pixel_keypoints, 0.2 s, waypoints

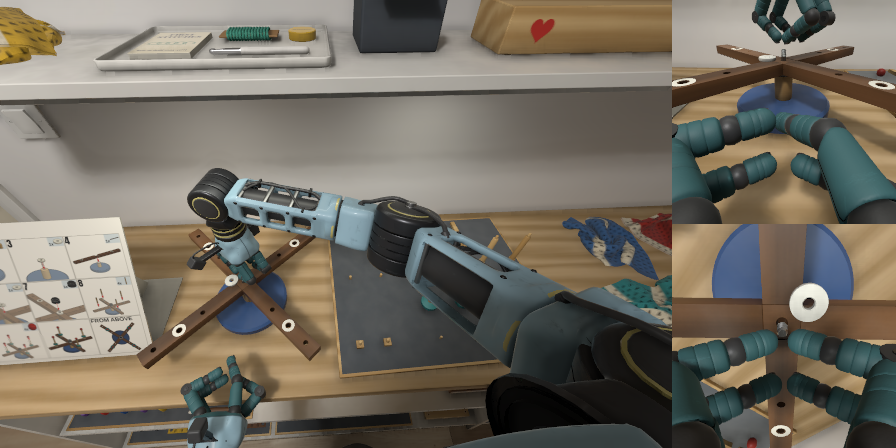R -196 106 615, 0 69 72, -75 -47 46, 5, tips 18 -11 109, 19 10 110, -19 10 110, -19 -9 110. L -193 258 510, -7 -69 72, 100 -5 5, 0, tips 1 0 132, 19 -13 105, -19 -13 106, -19 13 105. Base. Head -24 46. Camera 624, 0 -70 -72

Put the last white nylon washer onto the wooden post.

R394516501416580489402560512t500485501i500515501m500516500r500484500 L378831500402707500388708500t500499500i500500500m500500500r500500500 B500500500
